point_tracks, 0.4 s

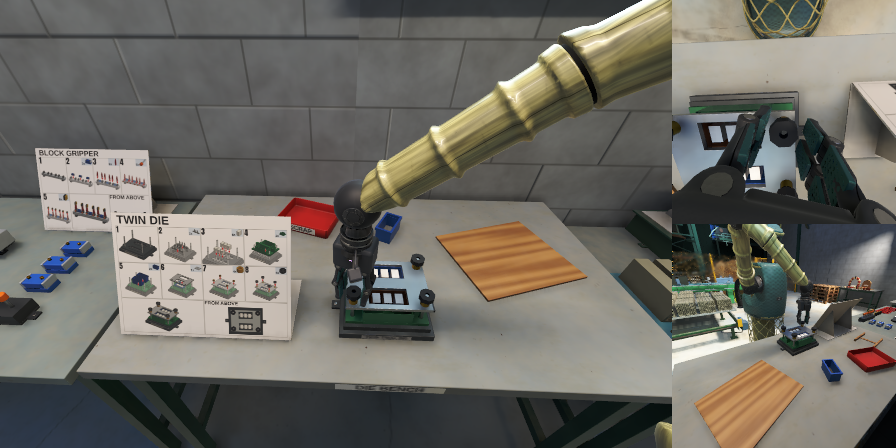R 40 147 654, 0 79 61, -93 -22 29, 45. Base. Camera 659, 0 -79 -62
0: (354.7, 249.3, 0.581)
1: (366.5, 292.5, 0.645)
2: (339.3, 284.3, 0.664)
base: (0.000, 0.000, 0.000)

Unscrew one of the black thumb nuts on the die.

0: (354.8, 249.3, 0.581)
1: (361.2, 291.0, 0.649)
2: (344.5, 286.1, 0.660)
